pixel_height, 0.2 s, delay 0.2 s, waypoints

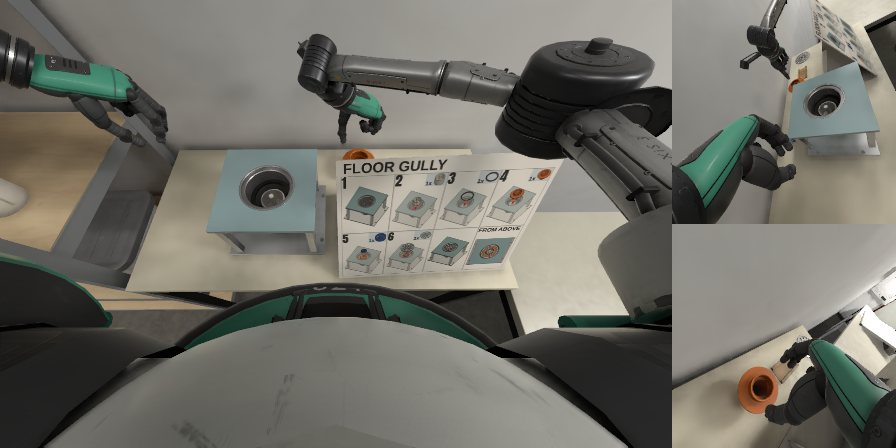R 56 415 456, 0 100 0, 89 0 45, 67, tips 15 6 124, 23 88 126, 6 88 125, -10 40 66, -22 39 59. L -341 298 319, 0 100 0, -87 0 -49, 18, tips 15 -30 125, 24 -63 125, 7 -63 126, -10 -40 66, -22 -39 59. Base. Head 0 62. Camera 572, 0 90 43, 100 0 0

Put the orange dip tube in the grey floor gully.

R359140131500503500501t500500500i500500500m500500500r500500500l500500499 L147136274500499500499t500501500i500499500m500500500r500501499l500500500 B500500500 E500499
